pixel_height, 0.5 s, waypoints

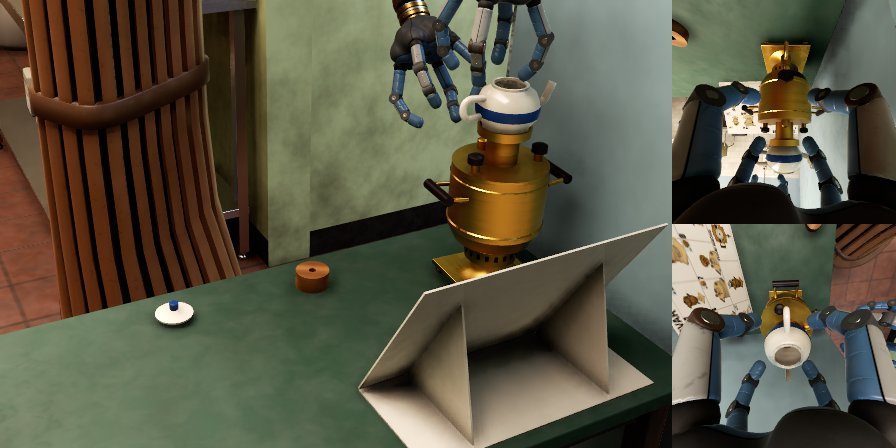R 254 488 1418, 0 100 0, 39 0 92, 93, tips 0 -56 179, 57 0 179, 0 57 179, -57 0 179. L 218 640 1618, 30 68 -67, 44 53 73, 95, tips 0 57 179, 57 0 178, 0 -57 179, -57 0 179. Base. Camera 908, 1 48 88, 100 -3 0

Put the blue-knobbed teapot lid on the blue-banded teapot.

R417082415500511501460t500520500i481500500m500481500r519500500 L444105269500500500499t500500500i500500500m500499500r500500500 B500500500
